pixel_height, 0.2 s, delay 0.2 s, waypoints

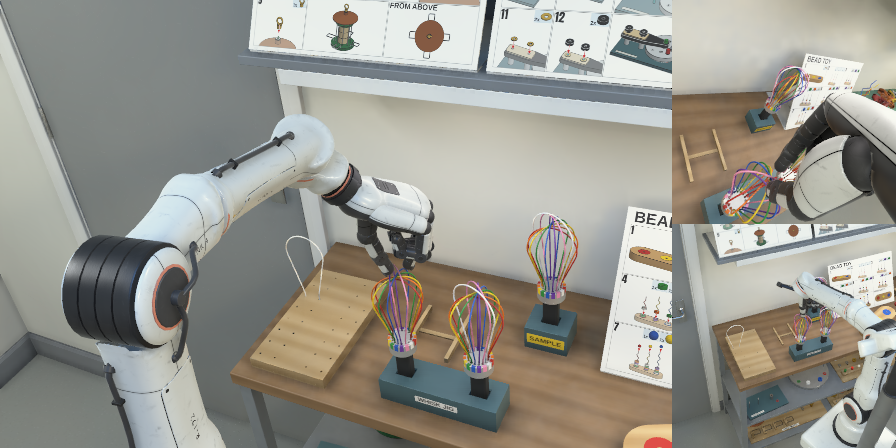R -13 819 1035, -3 100 2, 98 2 22, 3, tips 21 48 177, 23 84 179, 9 62 101, -14 58 89, -30 57 81. Base. Camera 1098, -8 57 81, 99 14 0

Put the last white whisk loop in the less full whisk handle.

R389245298500500500501t500502500i500500500m500500504r500499504l500498503 B500500500
